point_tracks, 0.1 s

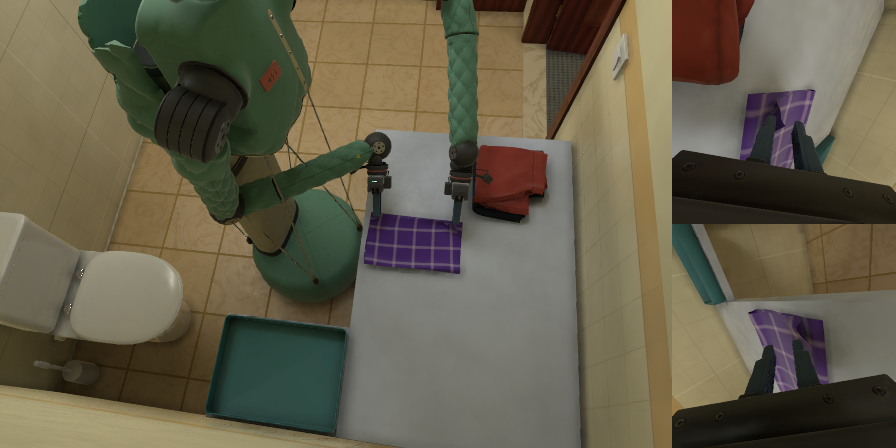R 132 -40 1630, 2 97 26, 21 -25 95, 22. L 375 -15 1588, -5 96 27, -18 26 -95, 22. Base. Camera 1547, -11 -38 -92
0: (376.2, 173.3, 1.599)
1: (375.2, 211.9, 1.610)
2: (376.9, 208.9, 1.650)
10: (459.3, 180.4, 1.556)
11: (455.3, 219.8, 1.569)
12: (454.7, 216.5, 1.608)
base: (0.000, 0.000, 0.000)

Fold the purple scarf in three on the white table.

0: (376.8, 168.2, 1.592)
1: (375.8, 207.0, 1.609)
2: (377.7, 202.6, 1.653)
10: (460.0, 174.7, 1.548)
11: (455.8, 214.5, 1.566)
12: (455.2, 209.7, 1.611)
